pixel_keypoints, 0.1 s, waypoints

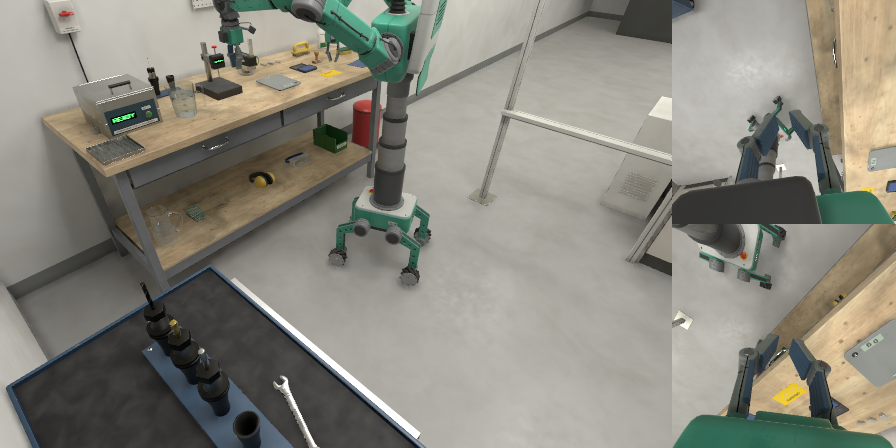R -14 -845 2009, -1 78 63, -97 -15 17, 17. L -383 -611 1509, -1 78 63, -70 -45 55, 17. Base. Camera 1694, 1 -78 -63

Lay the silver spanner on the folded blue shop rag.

R496215500500254500493253500 L395212500398261500403264500 B487598544
